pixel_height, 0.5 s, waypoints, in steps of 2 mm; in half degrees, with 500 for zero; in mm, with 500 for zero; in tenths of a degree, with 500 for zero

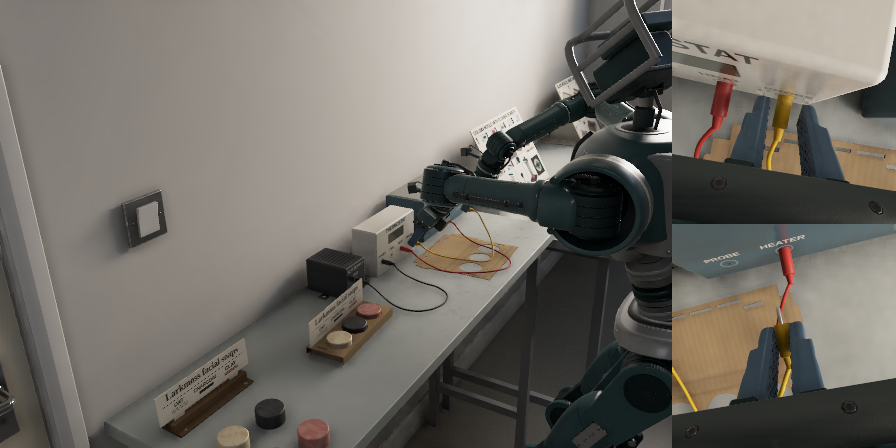R 342 656 1720, -36 90 24, 57 0 82, 11. L 185 707 1617, -44 85 29, 56 0 83, 24. Base. Camera 1604, -2 37 93, 100 4 0

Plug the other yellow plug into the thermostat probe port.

R465207472500500500489 L420232461500500500500 B500500500
